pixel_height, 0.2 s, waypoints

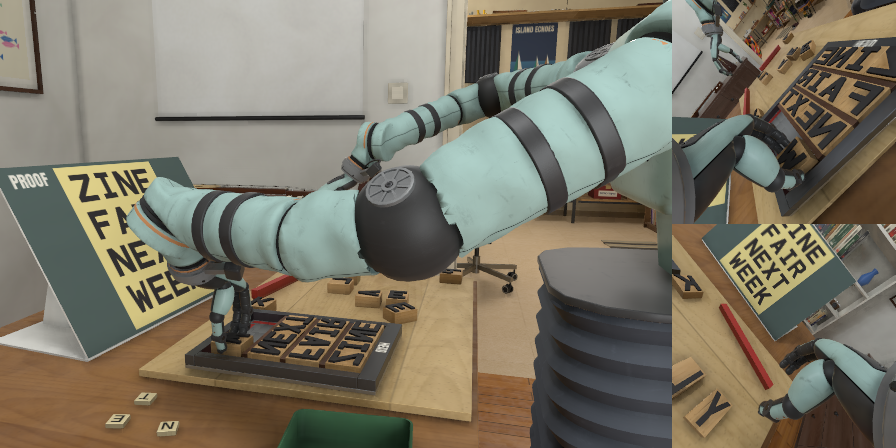R -13 191 1058, 1 100 0, -99 1 14, 50, tips 13 8 104, 17 71 105, 3 71 105. L -140 266 648, 0 100 0, -30 0 -95, 31, tips 13 -17 104, 18 -61 105, 3 -62 105. Base. Camera 313, 0 17 99, 100 0 0

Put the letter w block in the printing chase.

R329226122500500500501t500500500i500500500m500500500 L230337046500499500485t501487497i500508498m500505499 B500500500
